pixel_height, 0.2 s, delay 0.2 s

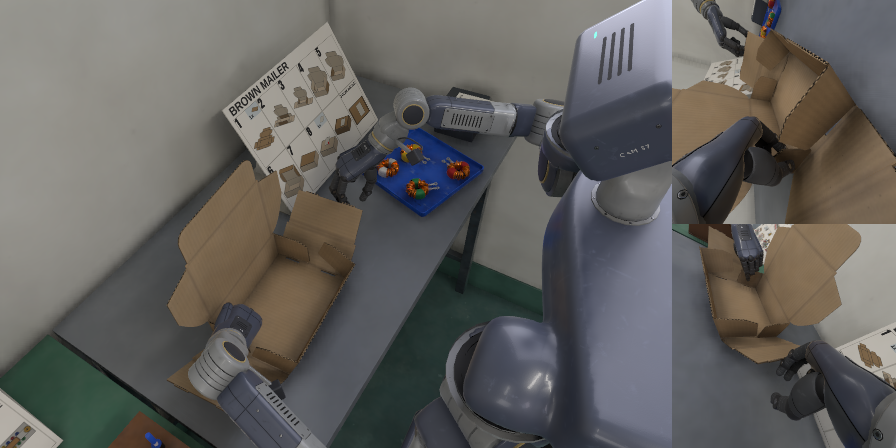R -8 828 797, -9 100 -3, -95 -9 -29, 25, tips 15 26 124, 24 66 125, 6 67 125, -10 40 66, -21 39 60. L -248 881 484, -46 85 24, -43 2 -90, 0, tips 17 -40 124, 18 -52 125, 6 -45 63, -10 -43 56, -22 -42 51. Base. Camera 922, -4 75 66, 100 6 0

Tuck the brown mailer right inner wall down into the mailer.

R338204120493482518501t500499500i500501500m500500500r500500500l500500500 L233339038500500500500t506481492i502518491m500501500r500500500l500500500 B500500500
